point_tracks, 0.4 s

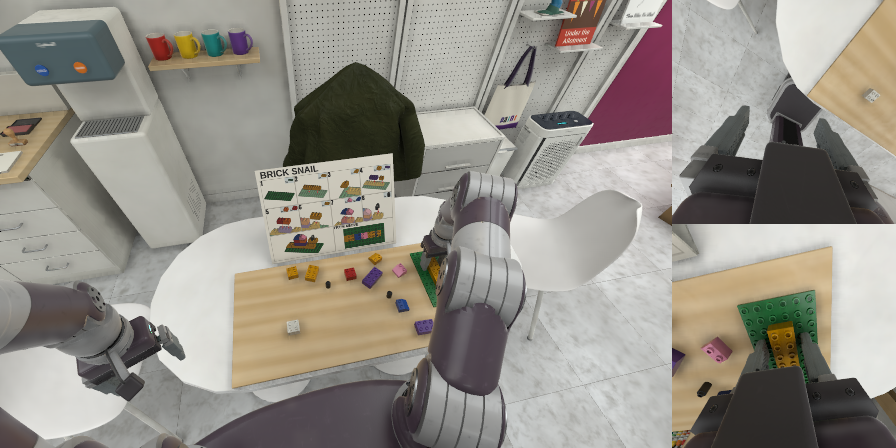R 301 123 938, 0 66 75, 98 -15 13, 48. L -337 260 543, 0 66 75, 83 -42 38, 94. Base. Camera 816, 0 -67 -75
0: (441.7, 238.4, 0.848)
1: (421.4, 264.3, 0.934)
2: (441.7, 260.7, 0.942)
10: (111.2, 342.6, 0.453)
11: (180.3, 348.8, 0.564)
12: (113.2, 386.9, 0.522)
base: (0.000, 0.000, 0.000)

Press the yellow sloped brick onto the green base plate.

0: (443.0, 234.8, 0.838)
1: (422.2, 261.3, 0.923)
2: (442.9, 257.7, 0.932)
10: (110.6, 343.1, 0.453)
11: (179.9, 349.2, 0.564)
12: (112.8, 387.4, 0.521)
